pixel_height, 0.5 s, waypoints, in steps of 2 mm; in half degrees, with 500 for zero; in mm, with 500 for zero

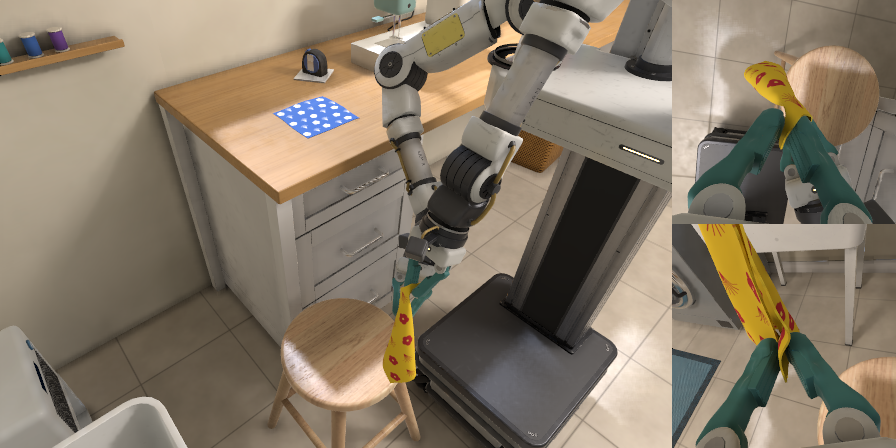R 114 625 480, -39 37 -84, -91 0 42, 2. L 120 515 444, -31 93 -21, -58 0 82, 2. Camera 1332, -1 66 75, 100 1 0

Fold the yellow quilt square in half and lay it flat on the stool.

R402306355500500500520 L416285408500500500498
